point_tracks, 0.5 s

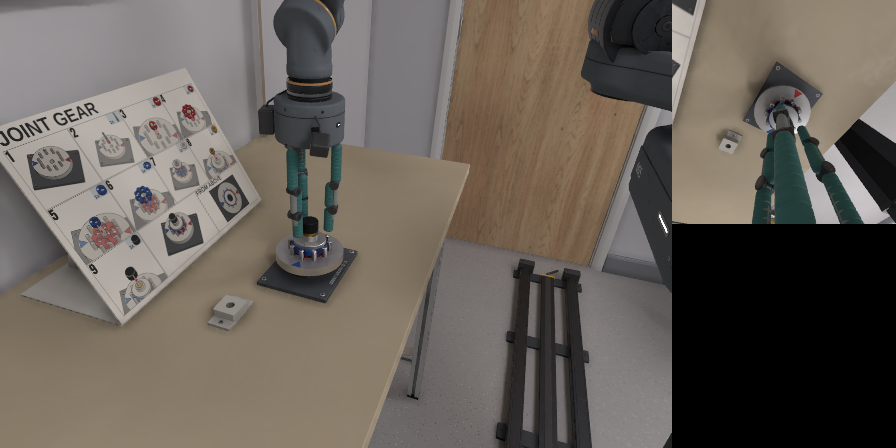R -42 -5 751, -3 87 49, 59 -38 71, 44. Base. Camera 464, 2 -87 -50
0: (308.7, 148.8, 0.693)
1: (296.0, 227.9, 0.728)
2: (321.0, 212.8, 0.774)
base: (0.000, 0.000, 0.000)

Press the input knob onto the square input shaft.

0: (308.6, 124.1, 0.659)
1: (290.5, 208.1, 0.704)
2: (326.5, 182.2, 0.762)
